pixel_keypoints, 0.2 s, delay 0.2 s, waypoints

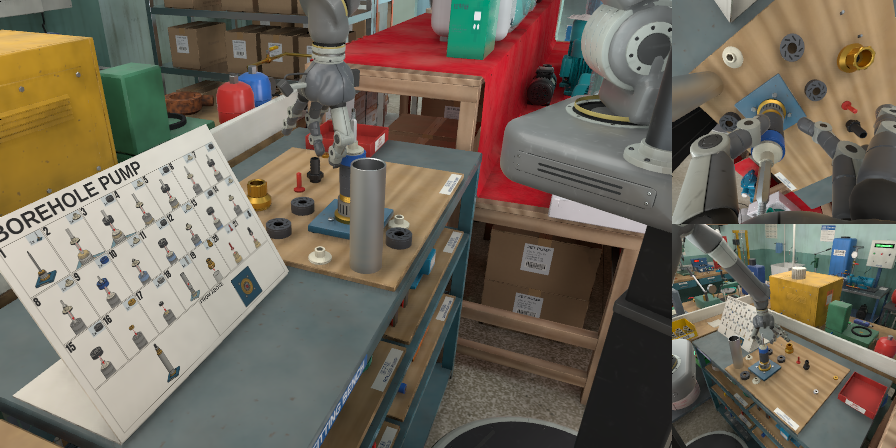R -18 -145 1065, -2 86 51, -50 -45 74, 37, tips 0 -31 176, 30 119 162, 0 29 178, -30 119 162. Base. Camera 546, 0 -88 -47

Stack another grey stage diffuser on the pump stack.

R472333563471428550476406567t500491500i500505496m500510500r500505496 B500500500
